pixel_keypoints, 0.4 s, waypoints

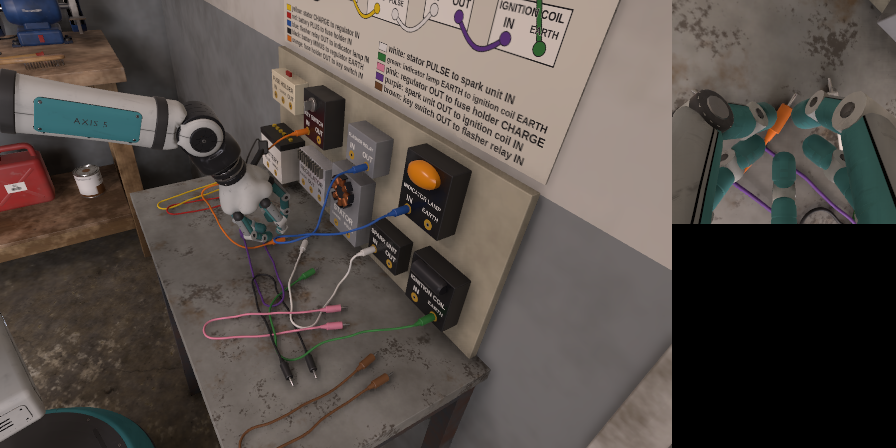R -129 1 836, 34 59 73, 26 69 -67, 28, tips 0 -22 146, 22 -7 146, 13 18 146, -13 18 146, -21 -7 147. Base. Camera 553, 5 -80 -59

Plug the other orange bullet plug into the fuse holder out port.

R407447510434492510438520505t500500500i500501500m501501499r501499500l500501500 B500500500
